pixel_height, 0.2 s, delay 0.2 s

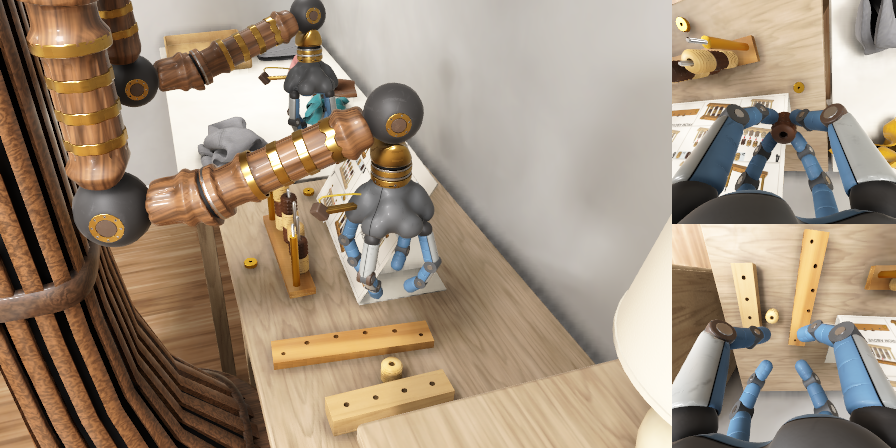R 73 624 769, 0 100 0, 49 -1 87, 58, tips 0 -39 178, 39 0 179, 0 39 178, -40 0 178. L -65 657 1356, 2 99 -16, -76 11 63, 31, tips 0 25 178, 25 1 178, -1 -26 178, -26 -1 178. Base. Camera 836, -1 56 83, 100 2 0

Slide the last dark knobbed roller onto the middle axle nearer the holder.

R386274213500500500501t500500500i500500500m500501500r500500500 L301145198499490500485t500488495i484499491m502517492r518501491 B500500500
